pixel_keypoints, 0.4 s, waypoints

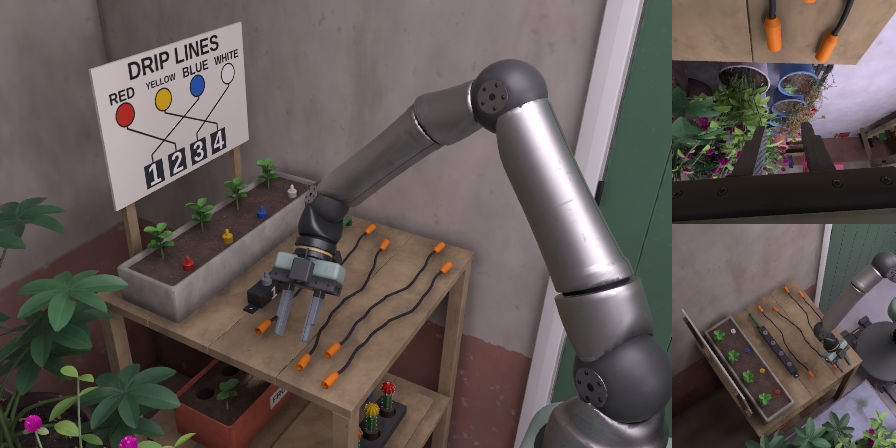R -69 174 1057, -25 95 -20, 93 18 -31, 36. Base. Camera 790, 1 -86 -50

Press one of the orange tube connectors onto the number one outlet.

R463581495427680495457694494
